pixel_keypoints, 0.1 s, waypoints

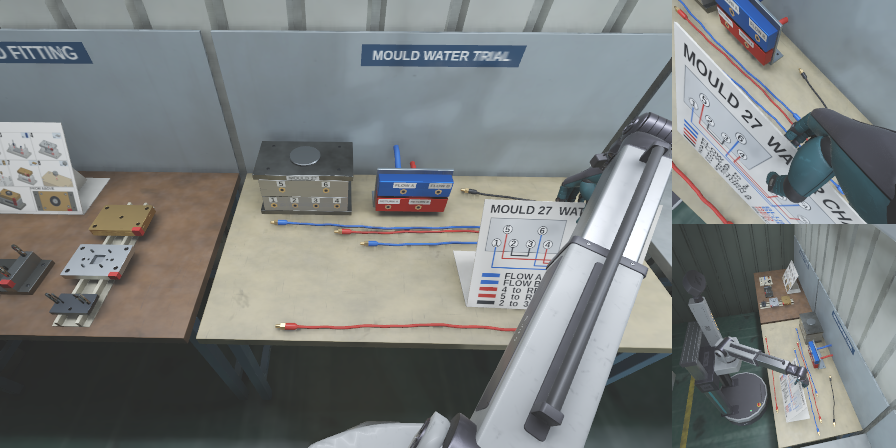R 578 -19 806, -3 95 32, -15 -32 94, 40, tips 15 20 122, 21 75 123, 4 75 123, -12 76 120, -28 77 107. Base. Camera 823, 0 -66 -75

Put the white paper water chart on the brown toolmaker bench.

R745414500739490509725483494t500507500i500492500m500493500r500491500l500492501 B500501500
